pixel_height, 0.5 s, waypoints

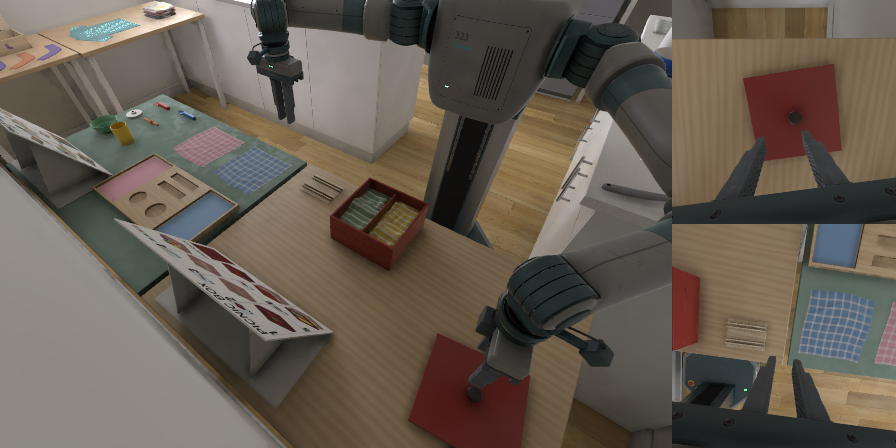R -158 492 866, 0 100 0, -79 0 61, 25. L 247 605 198, 1 100 1, -48 1 -88, 56. Base. Camera 722, -2 75 67, 100 3 0

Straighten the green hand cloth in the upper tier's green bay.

R285115229 L484382087499499500494 B500500500
